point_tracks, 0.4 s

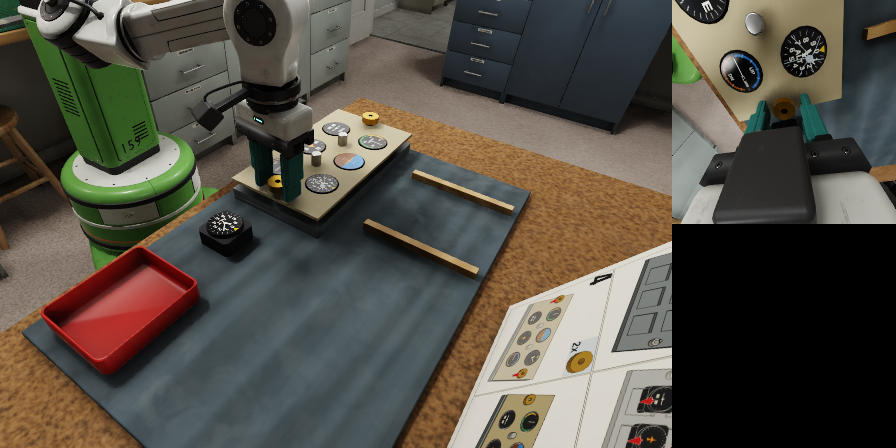R -83 -59 602, -4 75 66, 78 44 -45, 45. Camera 421, 4 -75 -66
0: (271.8, 102.7, 0.523)
1: (261.1, 173.0, 0.617)
2: (293.5, 190.9, 0.587)

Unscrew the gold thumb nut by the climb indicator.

0: (272.3, 102.9, 0.524)
1: (279.3, 168.9, 0.627)
2: (274.8, 195.6, 0.579)
